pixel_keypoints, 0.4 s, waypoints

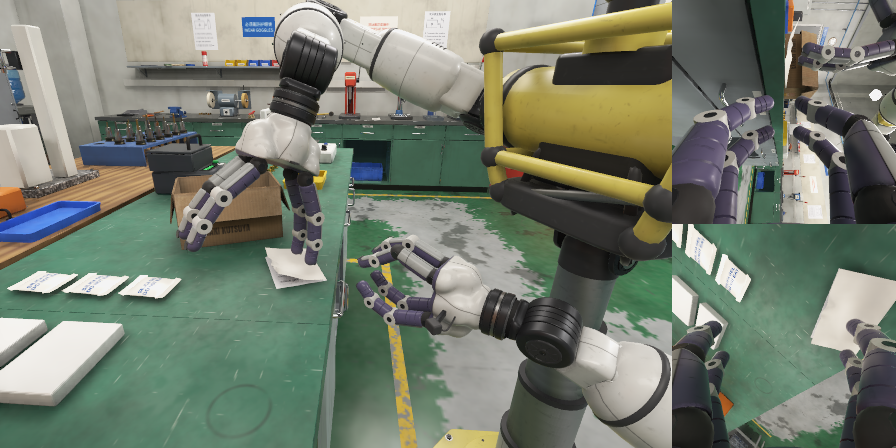R -155 35 668, -32 94 14, 77 17 62, 202, tips 29 -117 235, 29 117 234, -29 117 234, -29 -116 235. L 84 101 774, -80 -23 56, 1 -93 -37, 33, tips 29 29 235, 29 -29 234, -29 -30 235, -29 30 235. Camera 376, 1 -93 -36

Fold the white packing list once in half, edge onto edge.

R438438486365521436463540495t500500500i500500500m500500500r500500500 L588594500t500499500i500501500m500501500r500500500
